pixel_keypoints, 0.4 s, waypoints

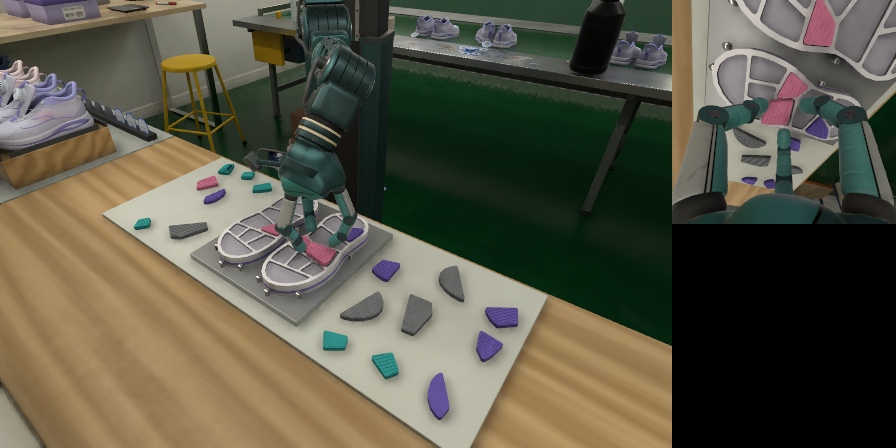R -33 17 662, 2 81 59, 71 -42 56, 43, tips 0 -30 153, 26 15 152, -26 15 152. Base. Camera 1300, -1 -81 -59

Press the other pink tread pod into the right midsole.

R476423510463535506494507510t500500500i500500500m500500500
